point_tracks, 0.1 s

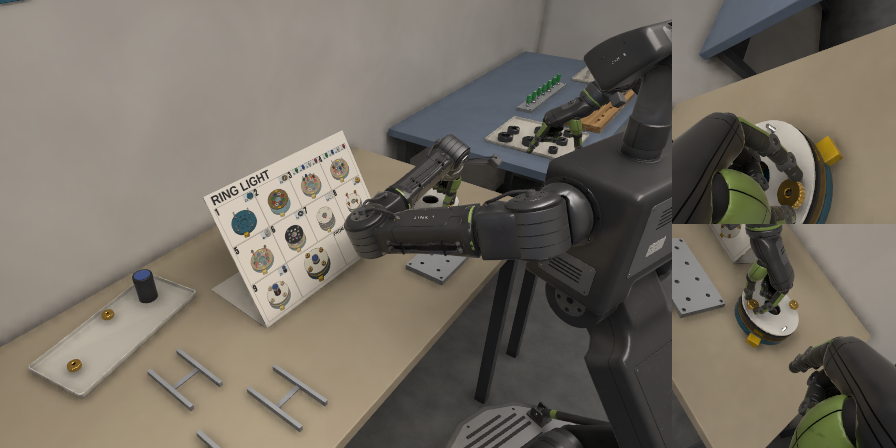R 549 -183 1291, 1 84 54, -98 -11 18, 72, tips 15 -12 123, 15 105 124, 7 44 75, -10 40 67, -21 39 59. L 297 -57 1351, 2 83 56, -15 56 -82, 5, tips 5 -32 125, 25 -60 126, 7 -45 73, -10 -40 65, -21 -40 59. Base. Camera 1614, -2 -83 -55
0: (564.1, 104.5, 1.226)
1: (572.3, 151.9, 1.283)
2: (533.9, 148.9, 1.300)
3: (0.015, -0.012, 0.123)
4: (0.015, 0.105, 0.124)
5: (0.007, 0.044, 0.075)
6: (-0.010, 0.040, 0.067)
7: (-0.021, 0.039, 0.059)
10: (452.4, 160.5, 1.284)
11: (447.7, 203.8, 1.341)
12: (447.4, 198.9, 1.361)
13: (0.005, -0.032, 0.125)
14: (0.025, -0.060, 0.126)
15: (0.007, -0.045, 0.073)
16: (-0.010, -0.040, 0.065)
17: (-0.021, -0.040, 0.059)
base: (0.000, 0.000, 0.000)

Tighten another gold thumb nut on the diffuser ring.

0: (563.9, 104.5, 1.226)
1: (572.2, 151.9, 1.283)
2: (533.8, 148.9, 1.300)
3: (0.016, -0.012, 0.123)
4: (0.015, 0.106, 0.124)
10: (452.1, 160.5, 1.285)
11: (447.4, 203.2, 1.344)
12: (447.2, 199.3, 1.360)
13: (0.003, -0.040, 0.124)
14: (0.027, -0.054, 0.125)
15: (0.007, -0.045, 0.072)
